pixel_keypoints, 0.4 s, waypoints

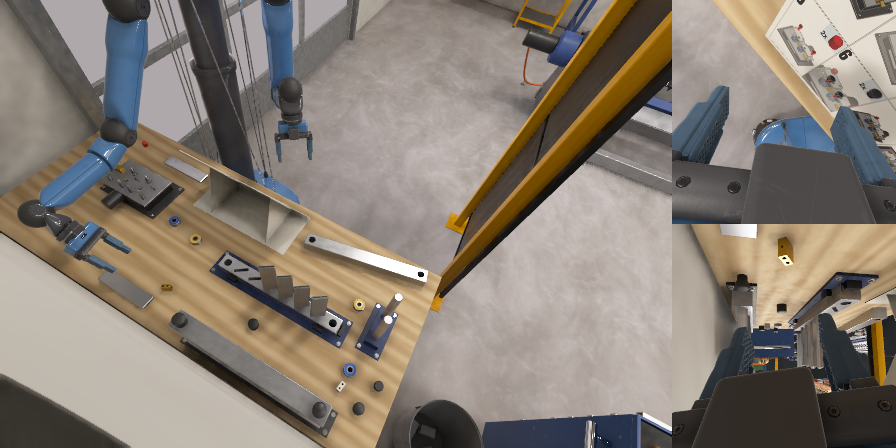R -646 104 968, 66 59 47, 20 -73 65, 60. L -143 -235 1139, 0 81 59, -98 11 -16, 94. Base. Camera 1884, 9 -54 -84

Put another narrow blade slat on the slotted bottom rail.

R226520517252576498274544487 L456348500 B500500500
